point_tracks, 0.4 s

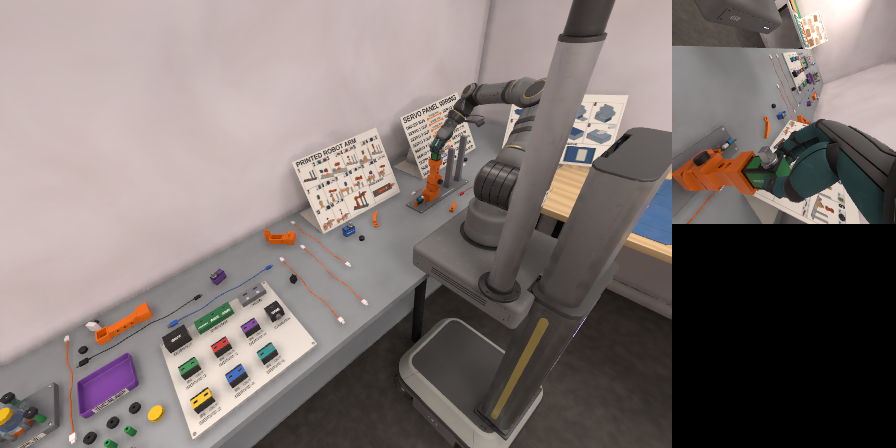R 390 -286 1184, -10 59 80, -78 46 -43, 19, tips 13 22 105, 20 54 105, 5 54 105. Base. Camera 785, -11 -78 -62
0: (448.9, 122.0, 1.088)
1: (439.5, 146.8, 1.192)
2: (433.1, 150.4, 1.175)
3: (0.013, 0.022, 0.105)
4: (0.020, 0.054, 0.105)
5: (0.005, 0.054, 0.105)
base: (0.000, 0.000, 0.000)

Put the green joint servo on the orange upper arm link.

0: (448.6, 122.9, 1.090)
1: (438.2, 148.2, 1.191)
2: (434.2, 150.4, 1.181)
3: (0.015, 0.043, 0.098)
4: (0.018, 0.042, 0.102)
5: (0.005, 0.045, 0.101)
